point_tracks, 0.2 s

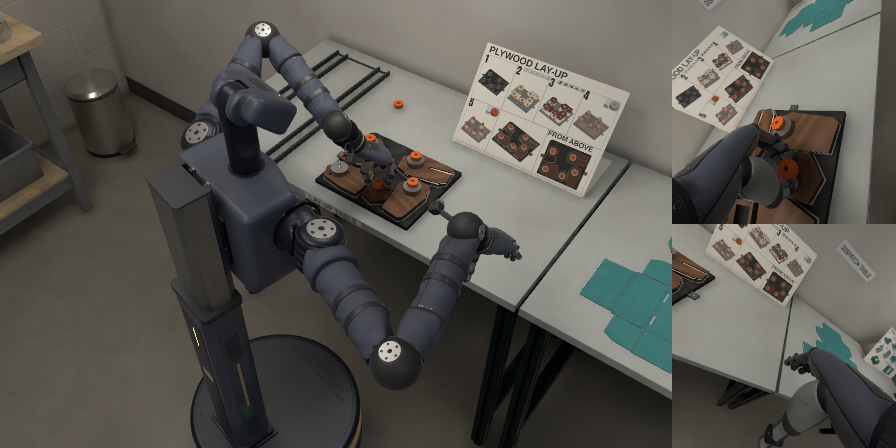R 336 89 1556, 4 69 72, 78 -47 41, 96, tips 15 -12 123, 21 106 124, 4 106 125, -13 107 122, -28 104 102. L 114 -114 1894, 3 69 72, -99 12 -7, 23, tips 15 -26 124, 24 -64 125, 5 -64 125, -10 -40 58, -21 -40 53. Base. Camera 1351, -4 -69 -72
0: (491.1, 225.9, 1.470)
1: (466.6, 275.9, 1.532)
2: (502.4, 250.2, 1.580)
3: (0.015, -0.012, 0.123)
4: (0.021, 0.106, 0.124)
5: (0.004, 0.106, 0.125)
6: (-0.013, 0.107, 0.122)
7: (-0.028, 0.104, 0.102)
10: (377.7, 147.3, 1.807)
11: (369.2, 182.0, 1.893)
12: (384.7, 180.2, 1.896)
13: (0.015, -0.026, 0.124)
14: (0.024, -0.064, 0.125)
15: (0.005, -0.064, 0.125)
16: (-0.010, -0.040, 0.058)
17: (-0.021, -0.040, 0.053)
base: (0.000, 0.000, 0.000)

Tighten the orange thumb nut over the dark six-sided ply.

0: (491.4, 226.1, 1.470)
1: (466.8, 276.2, 1.533)
2: (502.6, 250.5, 1.580)
10: (377.7, 147.2, 1.808)
11: (372.3, 180.7, 1.896)
12: (382.7, 181.6, 1.892)
13: (0.017, -0.055, 0.113)
14: (0.022, -0.050, 0.120)
15: (0.005, -0.052, 0.120)
16: (-0.010, -0.041, 0.057)
17: (-0.021, -0.041, 0.052)
